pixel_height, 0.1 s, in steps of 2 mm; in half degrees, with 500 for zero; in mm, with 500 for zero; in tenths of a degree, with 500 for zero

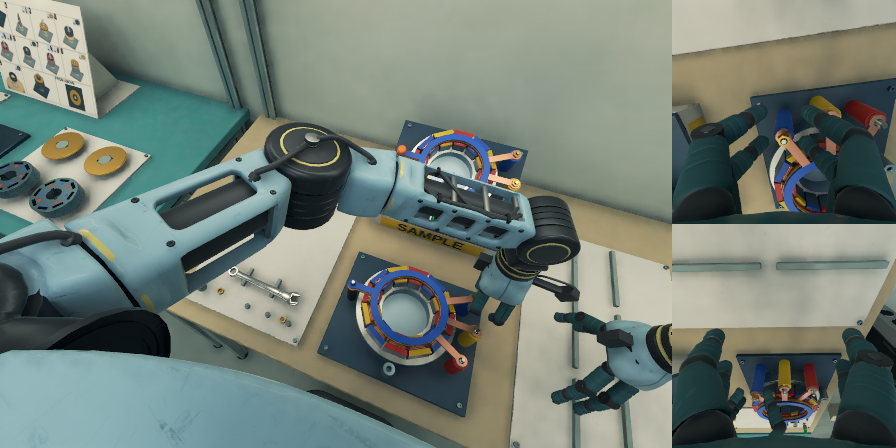R 378 543 97, -24 97 10, -38 0 -92, 112, tips 19 -66 132, 19 66 131, -19 66 131, -19 -66 131. L 274 553 201, 7 100 -4, -50 0 -86, 32, tips 18 24 131, 19 -24 131, -19 -24 131, -19 24 131. Base. Camera 1530, 0 83 55, 100 0 0

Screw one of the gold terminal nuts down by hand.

R571359493t500500500i500500500m500500500r500499500 L486294488500431499500i500500500m500500500r500500500 B500500500
